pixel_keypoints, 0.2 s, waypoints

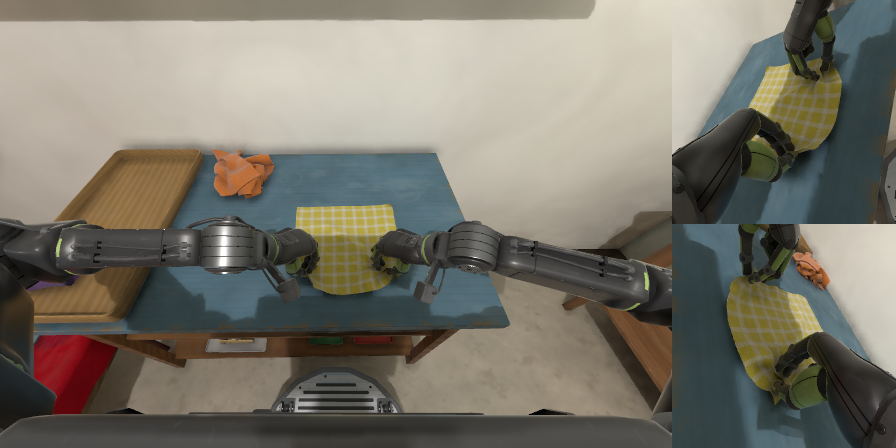R 117 103 578, -4 59 81, -75 -55 36, 10, tips 15 37 123, 23 62 126, 6 62 125, -10 41 62, -21 39 56. L -70 100 543, 0 62 78, -66 59 -47, 0, tips 16 -42 123, 24 -55 125, 6 -55 124, -10 -43 56, -22 -42 51. Base. Head 0 51. Camera 1291, 0 -62 -78

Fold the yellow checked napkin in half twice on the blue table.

R564527499561579489542557506t499479502i500513500m500513500r500500502l500501504 L460520500463572497471560503t500491497i499504499m500503499r500500500l501501501 B500500500 E500499
